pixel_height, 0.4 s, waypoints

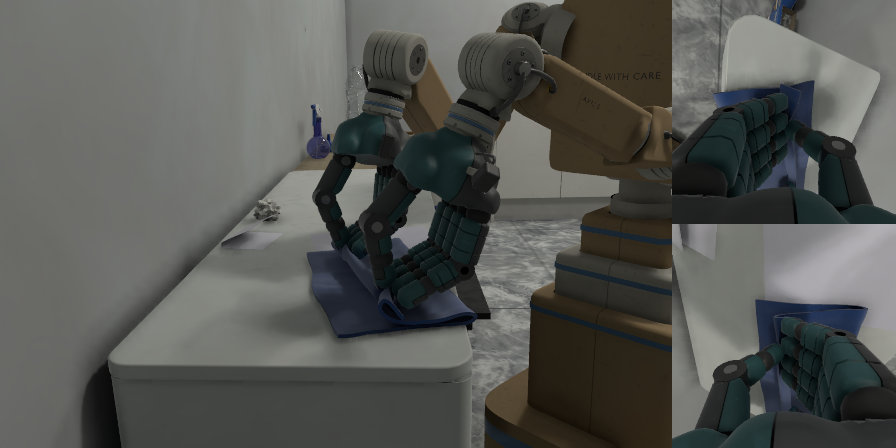R 13 243 882, -28 96 -11, 94 29 15, 0, tips 0 -14 179, 43 7 183, 14 7 183, -14 7 183, -43 7 183. L 65 243 693, -45 89 -7, -88 -45 -14, 0, tips 0 15 179, 43 -5 183, 14 -5 183, -14 -5 183, -43 -5 183. Camera 292, -1 25 97, 100 4 0

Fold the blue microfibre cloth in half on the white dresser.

R346238041503500500500t500525487i500489495m500489495r500489495l500489495 L394279041500500498500t500475488i500510495m500510495r500510495l500510495
